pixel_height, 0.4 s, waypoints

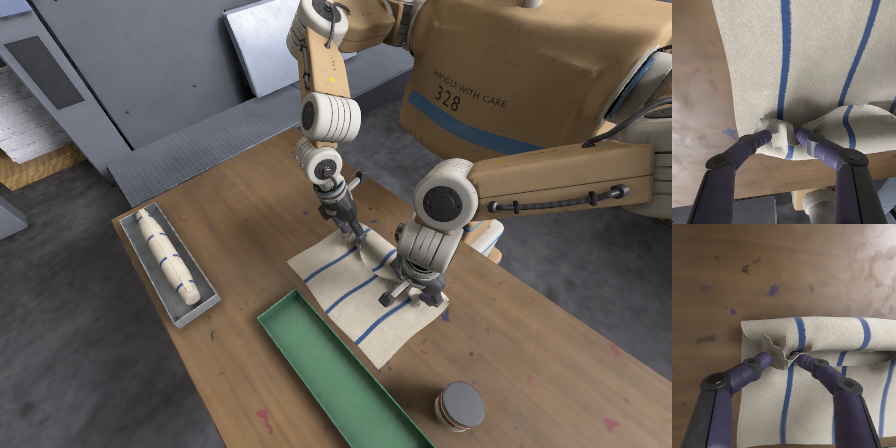R 2 556 426, 22 97 6, 63 -10 -77, 28, tips 0 -23 146, 0 22 146. L 124 557 286, 9 97 22, -66 -10 74, 28, tips 0 23 146, 0 -22 147. Base. Camera 596, -4 77 63, 100 6 0

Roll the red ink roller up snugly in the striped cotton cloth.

R345233049497500504499t500500499i500500500 L411289047496500504501t500500500i500500500 B500500500
